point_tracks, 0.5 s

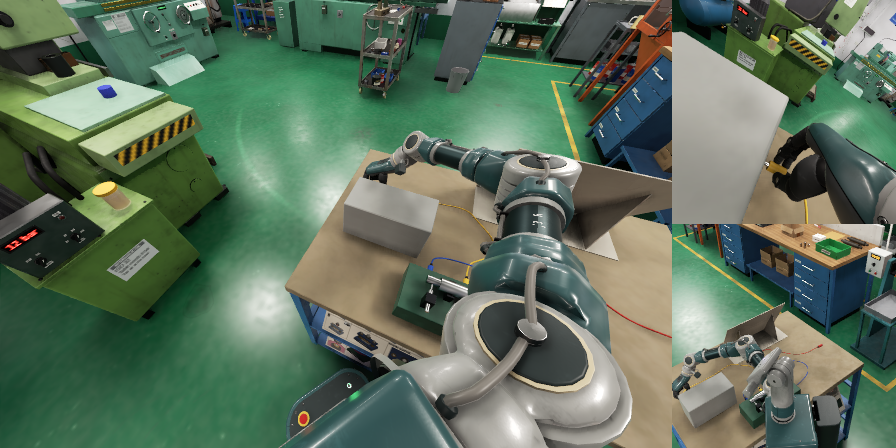R 131 -119 809, -6 68 73, -88 -38 29, 9, tips 15 34 124, 24 57 126, 6 58 125, -10 43 56, -22 42 51. Base. Head -30 52. Camera 616, 0 -61 -79
0: (377.7, 160.6, 0.721)
1: (374.9, 191.4, 0.804)
2: (367.5, 188.7, 0.813)
3: (0.015, 0.034, 0.124)
4: (0.024, 0.057, 0.126)
5: (0.006, 0.058, 0.125)
6: (-0.010, 0.043, 0.056)
7: (-0.022, 0.042, 0.051)
base: (0.000, 0.000, 0.000)
head: (-0.522, 0.909)

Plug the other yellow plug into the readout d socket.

0: (376.9, 161.7, 0.717)
1: (373.0, 192.2, 0.802)
2: (367.9, 190.3, 0.807)
3: (0.017, 0.050, 0.119)
4: (0.022, 0.048, 0.122)
5: (0.006, 0.051, 0.122)
6: (-0.011, 0.043, 0.056)
7: (-0.021, 0.042, 0.051)
head: (-0.520, 0.908)
